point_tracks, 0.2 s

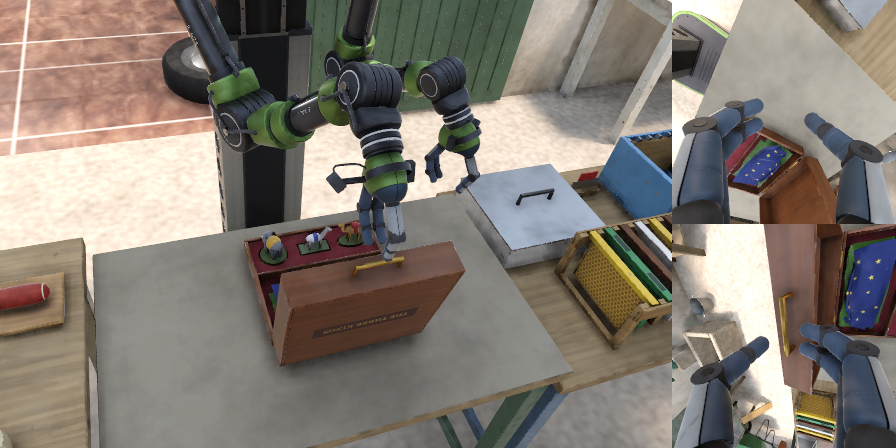R 71 30 865, 0 87 50, -33 -47 82, 33, tips 0 -25 145, 12 26 147, -12 24 147. L 252 -97 1250, -7 74 67, 75 49 -45, 44, tips 0 31 145, 12 -30 146, -12 -30 146. Base. Camera 985, 9 -70 -71
0: (383.8, 171.9, 0.805)
1: (387.4, 251.2, 0.843)
2: (374.1, 234.3, 0.887)
3: (0.000, -0.025, 0.145)
4: (0.012, 0.026, 0.147)
5: (-0.012, 0.024, 0.147)
10: (459.2, 134.7, 1.169)
11: (459.5, 186.2, 1.235)
12: (435.5, 173.3, 1.264)
13: (0.000, 0.031, 0.145)
14: (0.012, -0.030, 0.146)
15: (-0.012, -0.030, 0.146)
base: (0.000, 0.000, 0.000)

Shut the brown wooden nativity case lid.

0: (386.9, 181.2, 0.799)
1: (387.3, 257.1, 0.848)
2: (375.9, 240.6, 0.883)
3: (0.000, -0.020, 0.144)
4: (0.012, 0.022, 0.146)
5: (-0.012, 0.019, 0.146)
10: (459.2, 134.5, 1.169)
11: (459.5, 186.1, 1.235)
12: (435.4, 173.1, 1.264)
